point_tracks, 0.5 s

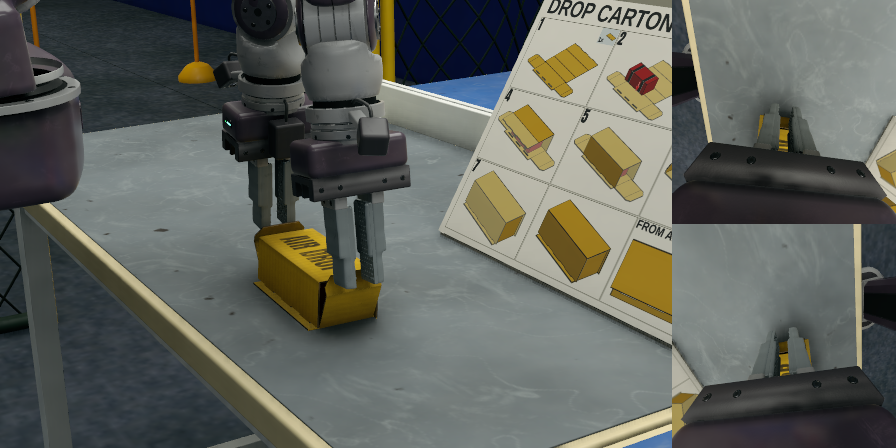R 20 42 1013, 8 98 20, -91 16 -39, 17. L -66 -11 1186, -2 91 41, 91 -16 39, 17. Base. Camera 416, -3 -95 -31
0: (346.5, 138.2, 0.989)
1: (375.2, 266.3, 1.020)
2: (338.9, 273.3, 1.006)
10: (272.1, 104.5, 1.137)
11: (288.9, 210.3, 1.193)
12: (256.8, 215.7, 1.178)
base: (0.000, 0.000, 0.000)

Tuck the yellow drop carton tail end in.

0: (346.3, 138.0, 0.989)
1: (375.0, 266.1, 1.020)
2: (338.7, 273.1, 1.006)
10: (272.4, 105.4, 1.136)
11: (288.6, 211.1, 1.192)
12: (256.5, 216.4, 1.178)
